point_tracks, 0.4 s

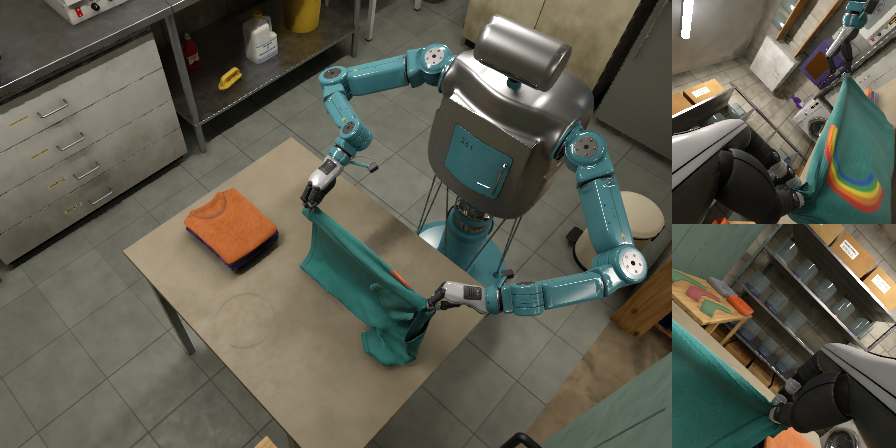R -60 -50 1453, -30 75 59, -63 30 -71, 0, tips 13 44 124, 18 56 124, 3 54 125. L 233 195 1291, -54 43 72, 83 40 38, 0, tips 15 -33 124, 21 -47 125, 3 -44 124. Base. Camera 1381, 2 -57 -82
0: (325.6, 169.0, 1.382)
1: (315.3, 203.6, 1.460)
2: (310.4, 205.7, 1.446)
3: (0.013, 0.044, 0.124)
4: (0.018, 0.056, 0.124)
5: (0.003, 0.054, 0.125)
10: (467.1, 286.4, 1.204)
11: (434.6, 304.8, 1.295)
12: (428.3, 302.0, 1.287)
13: (0.015, -0.033, 0.124)
14: (0.021, -0.047, 0.125)
15: (0.003, -0.044, 0.124)
base: (0.000, 0.000, 0.000)

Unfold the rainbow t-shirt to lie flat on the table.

0: (335.1, 171.4, 1.433)
1: (325.6, 204.2, 1.514)
2: (321.0, 206.4, 1.500)
3: (0.019, 0.075, 0.108)
4: (0.020, 0.038, 0.117)
5: (0.005, 0.043, 0.120)
10: (473.6, 285.5, 1.255)
11: (442.7, 302.0, 1.349)
12: (436.6, 298.7, 1.342)
13: (0.019, -0.062, 0.112)
14: (0.019, -0.027, 0.114)
15: (0.005, -0.036, 0.120)
